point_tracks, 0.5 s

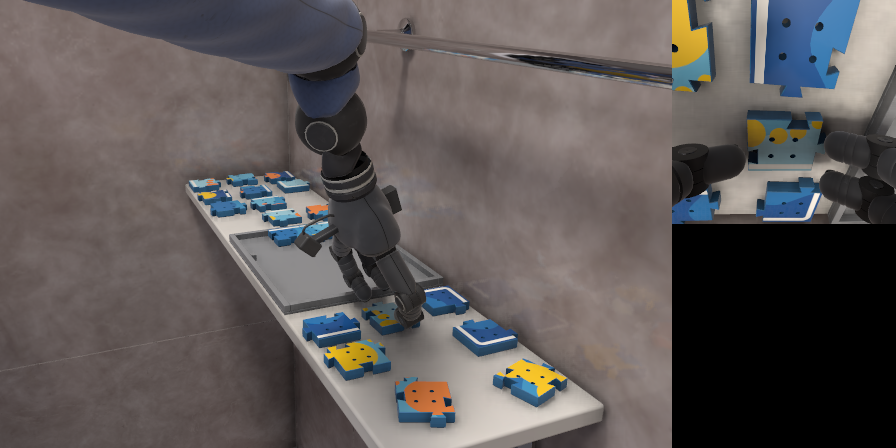R 67 101 851, 28 80 53, -44 -38 81, 53, tips 0 -38 162, 15 37 164, -15 37 164. Base. Camera 403, 0 -94 -33
0: (364.0, 226.9, 0.788)
1: (402.7, 316.4, 0.821)
2: (373.9, 289.1, 0.880)
3: (0.000, -0.038, 0.162)
4: (0.015, 0.037, 0.164)
5: (-0.015, 0.037, 0.164)
base: (0.000, 0.000, 0.000)

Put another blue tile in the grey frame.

0: (364.1, 235.1, 0.790)
1: (402.9, 324.0, 0.823)
2: (374.2, 296.3, 0.883)
3: (0.000, -0.039, 0.162)
4: (0.015, 0.037, 0.163)
5: (-0.015, 0.037, 0.163)
